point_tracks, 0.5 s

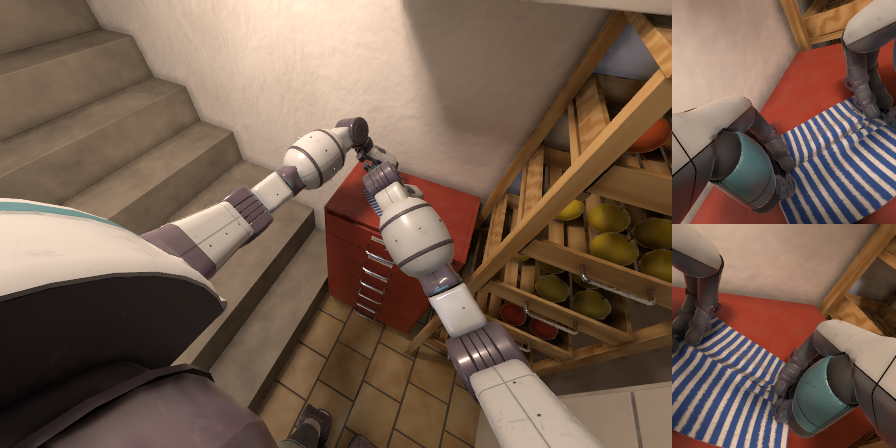R 223 -36 875, -1 56 83, 94 -27 19, 7, tips 22 46 152, 30 73 154, 6 76 153. L 175 -152 967, 4 68 73, -97 20 -14, 6, tips 22 -47 151, 30 -73 154, 6 -74 152. Camera 812, 0 -62 -78
0: (407.9, 189.4, 0.776)
1: (395.7, 213.6, 0.873)
2: (402.8, 211.5, 0.878)
3: (0.022, 0.046, 0.152)
4: (0.030, 0.073, 0.154)
5: (0.006, 0.076, 0.153)
10: (384.1, 156.0, 0.880)
11: (377.5, 184.0, 0.965)
12: (384.0, 182.8, 0.969)
13: (0.022, -0.047, 0.151)
14: (0.030, -0.073, 0.154)
15: (0.006, -0.074, 0.152)

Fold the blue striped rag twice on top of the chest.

0: (407.9, 189.7, 0.777)
1: (387.0, 216.5, 0.868)
2: (411.3, 209.3, 0.886)
3: (0.021, 0.007, 0.152)
4: (0.030, 0.098, 0.154)
5: (0.007, 0.107, 0.154)
10: (384.3, 156.2, 0.882)
11: (369.3, 185.8, 0.963)
12: (392.4, 181.5, 0.976)
13: (0.021, -0.008, 0.152)
14: (0.030, -0.097, 0.155)
15: (0.006, -0.107, 0.154)
